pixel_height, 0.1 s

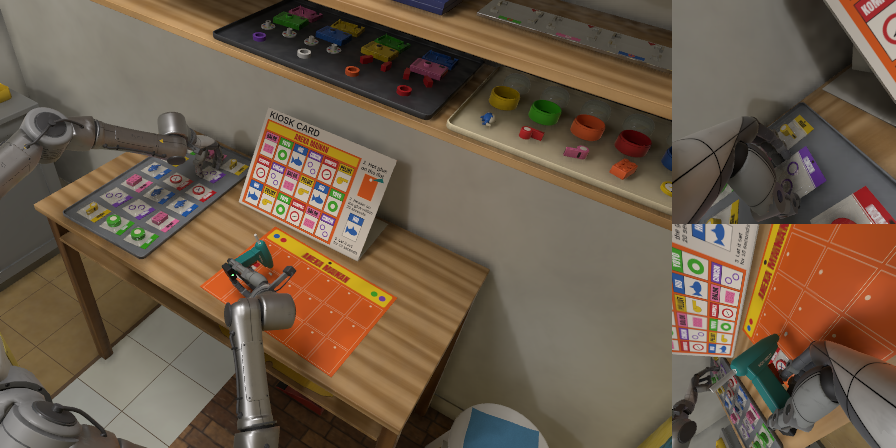R -151 976 880, -72 -5 69, 29 89 36, 31, tips 14 22 137, 31 76 140, 6 61 127, -15 62 126. L -310 1039 1346, 1 100 1, -53 1 -85, 47, tips 13 -18 134, 26 -80 135, 7 -81 136, -11 -44 69. Base. Camera 1063, 6 68 74, 100 -9 0

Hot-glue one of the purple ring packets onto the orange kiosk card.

R238266088500500500485t508542489i496482497m499489494r503487494 L208161054500500500485t501496500i500502500m500503499r500500499 B500500500
